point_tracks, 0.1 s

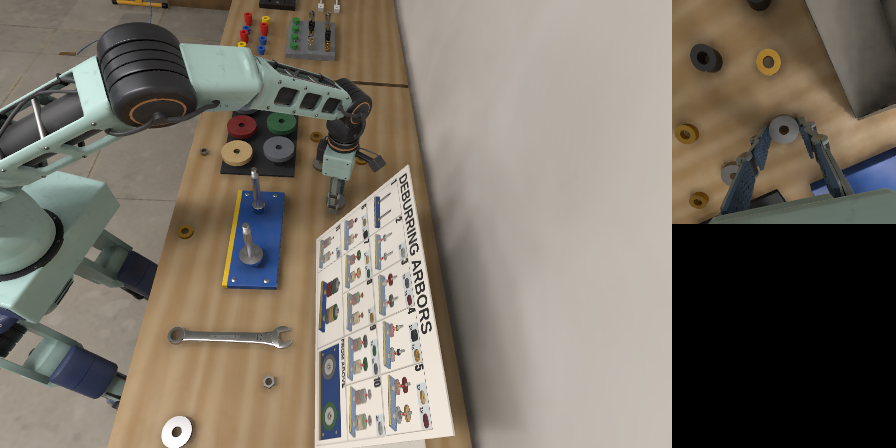R 0 -65 932, -8 55 83, -23 80 -56, 47. Base. Camera 758, 9 -55 -83
0: (339.4, 162.3, 0.833)
1: (338.1, 186.1, 0.951)
2: (331.7, 206.9, 0.914)
base: (0.000, 0.000, 0.000)

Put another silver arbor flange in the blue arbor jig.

0: (339.6, 158.3, 0.823)
1: (337.8, 184.4, 0.938)
2: (332.4, 201.9, 0.907)
